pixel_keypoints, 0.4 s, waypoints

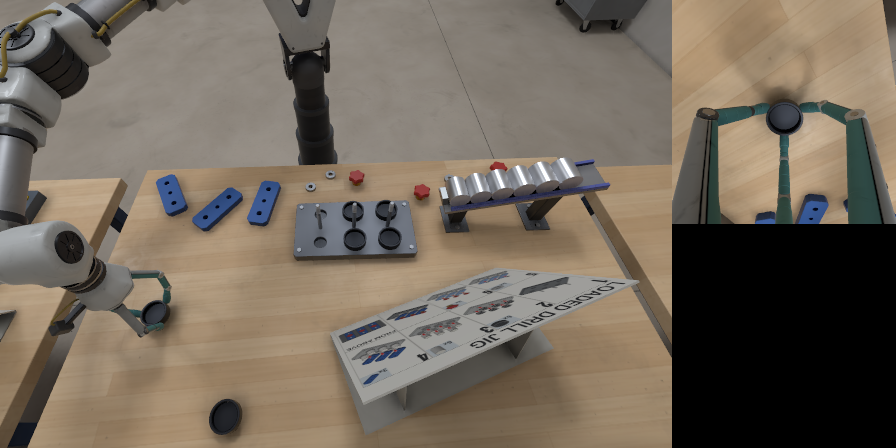R -395 195 664, 3 54 84, -55 -70 47, 50, tips 0 -31 198, 27 17 199, -27 16 198. Base. Camera 679, -3 -54 -84

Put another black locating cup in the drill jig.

R271591440313640453307607445t500517496i476484492m522487493 B500500500
